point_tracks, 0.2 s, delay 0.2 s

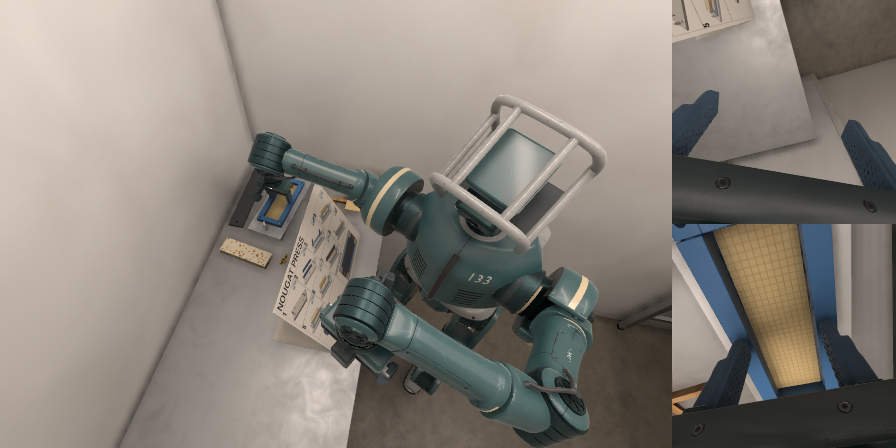R -204 -98 1287, 6 41 91, -93 -30 19, 63. L 33 218 598, 0 55 83, 74 56 -37, 110. Base. Camera 1073, 0 -55 -83
0: (272.3, 179.2, 1.178)
1: (289.8, 199.5, 1.279)
2: (269.4, 193.1, 1.295)
10: (358.4, 329.8, 0.498)
11: (384.4, 378.6, 0.574)
12: (326.4, 325.3, 0.622)
base: (0.000, 0.000, 0.000)

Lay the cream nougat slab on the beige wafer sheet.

0: (271.1, 174.8, 1.158)
1: (290.1, 196.1, 1.259)
2: (267.1, 188.9, 1.277)
